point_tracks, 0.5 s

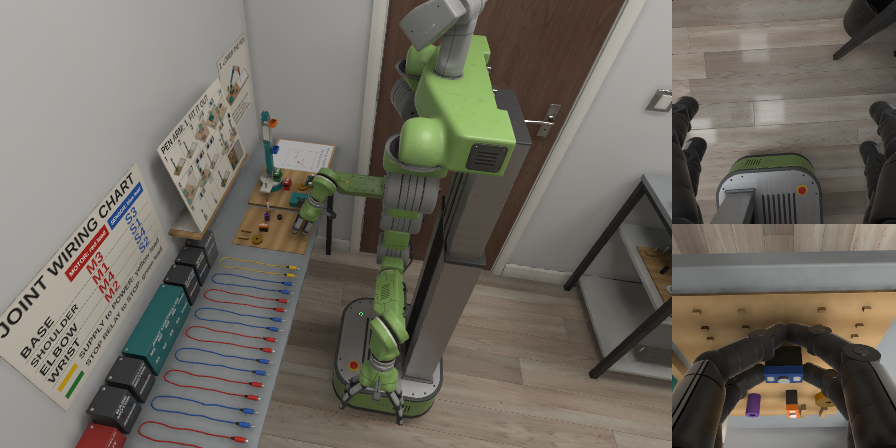R -132 14 1475, -40 61 69, -15 69 -70, 0, tips 18 -3 146, 18 7 146, -18 20 146, -18 -21 146. L 93 471 1033, -12 90 42, -97 -20 15, 126, tips 18 74 147, 18 -74 147, -18 -74 147, -18 74 147. Base. Camera 1082, 4 -71 -71
0: (311.0, 206.2, 1.393)
1: (299.8, 225.0, 1.482)
2: (298.6, 228.8, 1.468)
3: (0.018, -0.003, 0.146)
4: (0.018, 0.007, 0.146)
5: (-0.018, 0.020, 0.146)
6: (-0.018, -0.021, 0.146)
10: (378.5, 371.4, 0.982)
11: (343.4, 398.5, 1.044)
12: (399.1, 413.5, 1.022)
13: (0.018, 0.074, 0.147)
14: (0.018, -0.074, 0.147)
15: (-0.018, -0.074, 0.147)
16: (-0.018, 0.074, 0.147)
base: (0.000, 0.000, 0.000)

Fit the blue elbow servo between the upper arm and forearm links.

0: (310.3, 194.7, 1.384)
1: (298.8, 214.2, 1.473)
2: (297.6, 217.9, 1.459)
3: (0.018, 0.020, 0.132)
4: (0.018, -0.025, 0.125)
5: (-0.018, -0.013, 0.130)
6: (-0.018, 0.013, 0.130)
10: (378.6, 371.5, 0.982)
11: (343.5, 398.5, 1.044)
12: (399.2, 413.5, 1.022)
